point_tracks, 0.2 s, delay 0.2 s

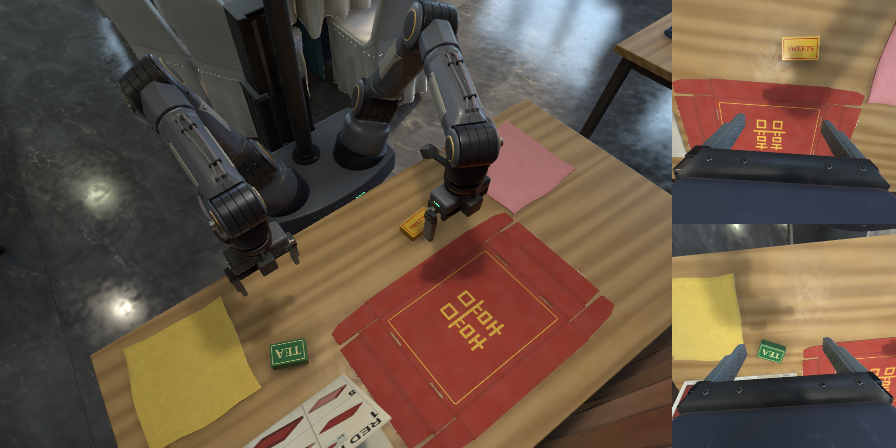R -135 100 826, 8 55 83, 83 -50 25, 110. L 242 -7 858, 8 55 83, 83 -50 25, 110. Base. Camera 1706, -8 -55 -83
0: (253.7, 242.7, 0.726)
1: (239.8, 290.1, 0.810)
2: (295.7, 255.9, 0.842)
10: (460.2, 183.9, 0.758)
11: (473.4, 204.6, 0.874)
12: (426.2, 235.4, 0.842)
base: (0.000, 0.000, 0.000)

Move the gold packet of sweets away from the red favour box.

0: (253.6, 242.5, 0.726)
1: (239.7, 290.0, 0.810)
2: (295.7, 255.8, 0.842)
10: (454.5, 183.4, 0.784)
11: (470.9, 208.5, 0.893)
12: (419.6, 227.8, 0.876)
